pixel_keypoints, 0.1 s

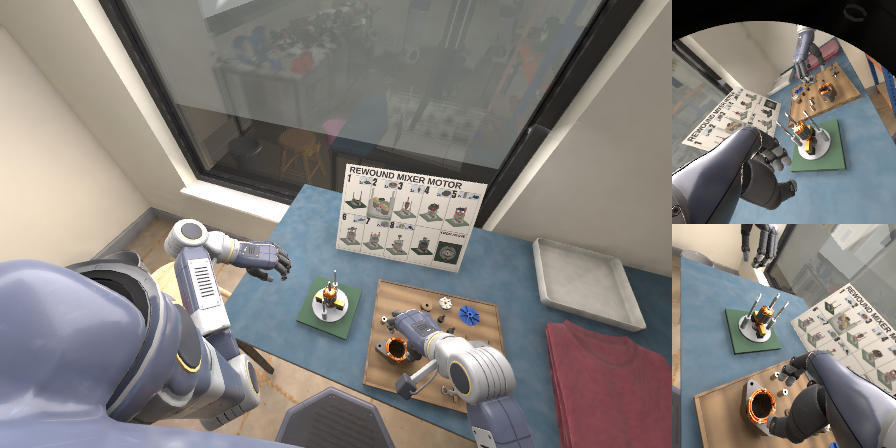R 156 277 600, 0 64 77, -38 -71 59, 48, tips 15 15 124, 24 78 126, 7 79 126, -10 40 66, -21 39 59. L -159 141 675, 20 60 78, -97 23 7, 19, tips 15 -30 125, 21 -64 125, 4 -65 126, -12 -65 122, -28 -67 109. Base. Camera 765, 0 -63 -77

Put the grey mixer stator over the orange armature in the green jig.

R576652521571696521558658514t500499500i500501500m500500500r500500500l500500500 L419543500t500500500i500500500m500500501r500500500l500500500 B500500500
